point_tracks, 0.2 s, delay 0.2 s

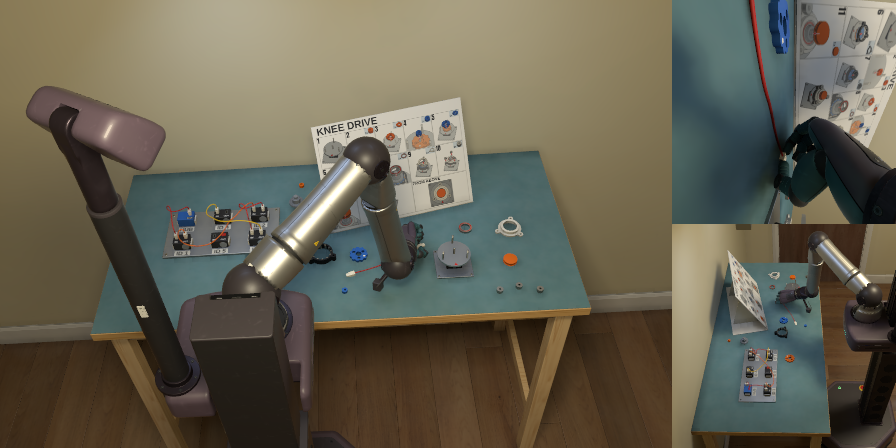R 233 60 1896, 70 15 70, -44 -68 58, 2, tips 16 34 106, 18 59 108, 6 43 74, -10 40 66, -21 39 60. Base. Camera 1429, -7 -69 -72
0: (392.6, 239.2, 1.812)
1: (422.9, 247.7, 1.890)
2: (418.8, 242.1, 1.902)
3: (0.016, 0.034, 0.106)
4: (0.018, 0.059, 0.108)
5: (0.006, 0.043, 0.074)
6: (-0.010, 0.040, 0.066)
7: (-0.021, 0.039, 0.060)
base: (0.000, 0.000, 0.000)

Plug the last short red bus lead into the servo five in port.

0: (392.8, 240.4, 1.813)
1: (422.9, 248.8, 1.891)
2: (419.1, 243.7, 1.903)
3: (0.019, 0.046, 0.099)
4: (0.021, 0.045, 0.100)
5: (0.006, 0.044, 0.068)
6: (-0.010, 0.040, 0.061)
7: (-0.021, 0.040, 0.055)
